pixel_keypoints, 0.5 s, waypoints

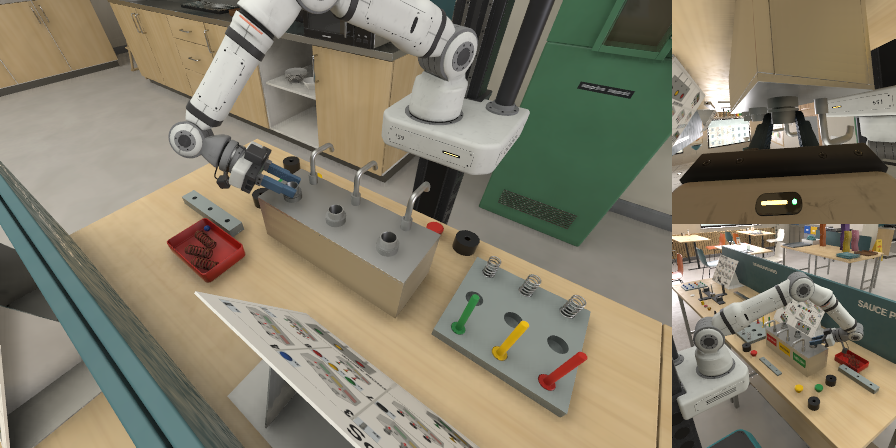R -96 -84 663, 89 41 20, 16 -69 70, 31. Base. Camera 556, -2 -72 -70

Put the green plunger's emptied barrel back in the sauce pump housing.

R405406503452459494460430513 B500500500
